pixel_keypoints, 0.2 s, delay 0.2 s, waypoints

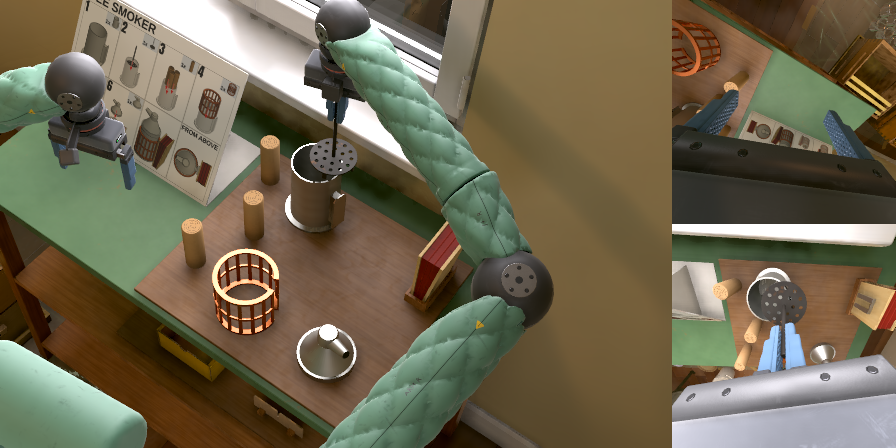R 1 -195 1657, -5 59 81, 94 30 -16, 6. L -400 -89 1561, -5 59 81, -94 -30 16, 110. Camera 2320, 5 -59 -81

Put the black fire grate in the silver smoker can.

R488254504480324504490329504 L250347499228402499297436499
